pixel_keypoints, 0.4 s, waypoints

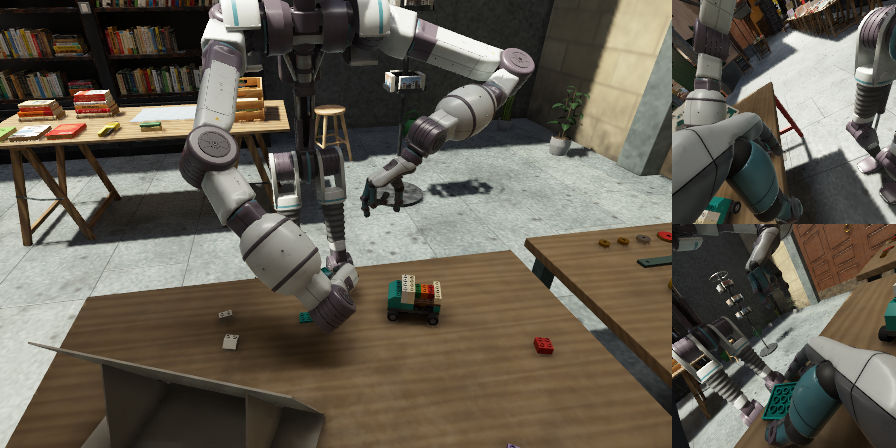R -34 148 1128, -51 7 86, 81 -31 50, 51, tips 22 9 153, 22 106 155, 9 55 93. L 139 -45 1193, 1 86 51, 95 -17 27, 50, tips 21 -10 153, 21 -106 154, 9 -54 93. Base. Camera 723, -1 -86 -52

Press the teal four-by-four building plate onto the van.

R509579501478582503495570499t499509500i500492500m500499500 L547421499554473498535479500t500500500m500500500 B500500500
